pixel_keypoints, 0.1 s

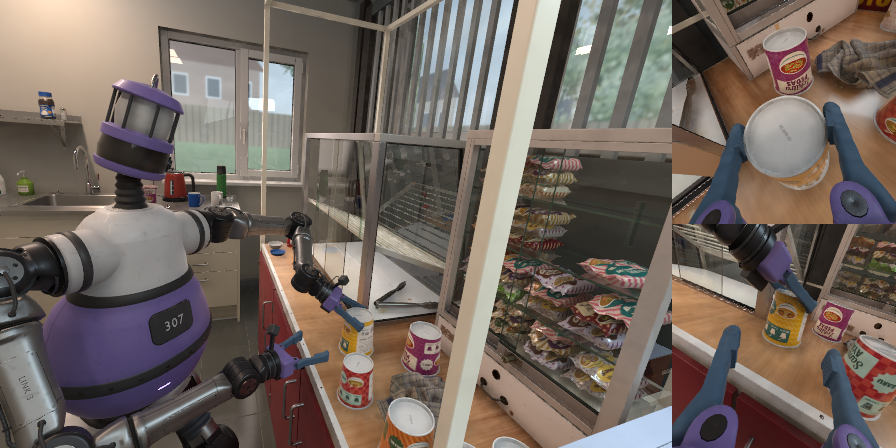R -69 338 879, 72 -8 68, 68 23 -69, 100. L 75 289 983, 82 58 1, -16 24 -96, 91. Camera 1427, 8 -97 -25

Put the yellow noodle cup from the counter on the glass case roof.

R450703533471664529499694534 L488604504515652501521628487
